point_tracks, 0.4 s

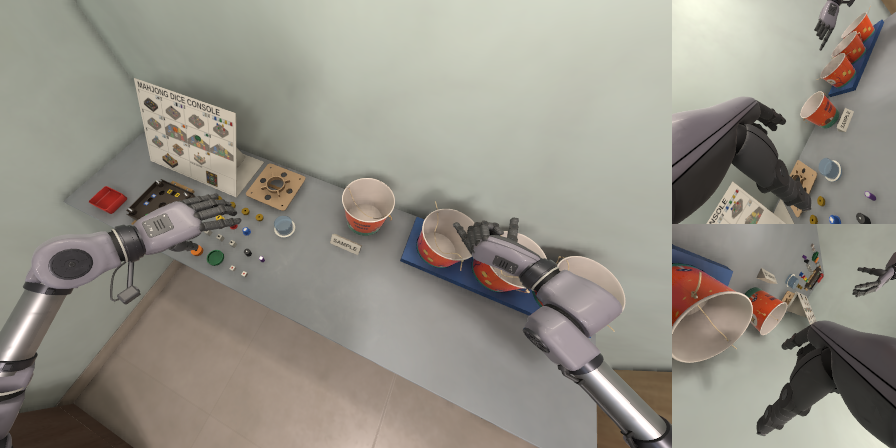R 340 -1 580, 16 -77 62, -96 4 29, 71, tips 15 -13 123, 26 103 125, 5 43 74, -11 40 66, -27 38 60. L -269 17 556, 19 5 98, -82 56 14, 96, tips 15 12 123, 26 -105 124, 5 -106 125, -16 -106 122, -39 -101 104. Base. Head 0 62. Camera 1596, 0 -47 -88
0: (495.6, 268.7, 0.506)
1: (506.2, 221.7, 0.566)
2: (461.4, 223.2, 0.593)
3: (0.015, -0.013, 0.123)
4: (0.026, 0.103, 0.125)
5: (0.005, 0.043, 0.074)
6: (-0.011, 0.040, 0.066)
7: (-0.027, 0.038, 0.060)
10: (166.1, 229.9, 0.439)
11: (192.9, 245.5, 0.564)
12: (232.5, 216.0, 0.548)
13: (0.015, 0.012, 0.123)
14: (0.026, -0.105, 0.124)
15: (0.005, -0.106, 0.125)
16: (-0.016, -0.106, 0.122)
17: (-0.039, -0.101, 0.104)
base: (0.000, 0.000, 0.000)
head: (0.001, 1.083)

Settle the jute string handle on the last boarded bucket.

0: (495.4, 268.6, 0.506)
1: (506.0, 221.6, 0.567)
2: (461.4, 223.1, 0.593)
3: (0.015, -0.012, 0.123)
4: (0.026, 0.105, 0.125)
7: (-0.027, 0.038, 0.059)
10: (166.3, 229.9, 0.439)
11: (193.0, 245.4, 0.564)
12: (232.6, 216.0, 0.548)
14: (0.026, -0.105, 0.125)
16: (-0.017, -0.106, 0.122)
17: (-0.039, -0.101, 0.103)
base: (-0.027, 0.007, 0.000)
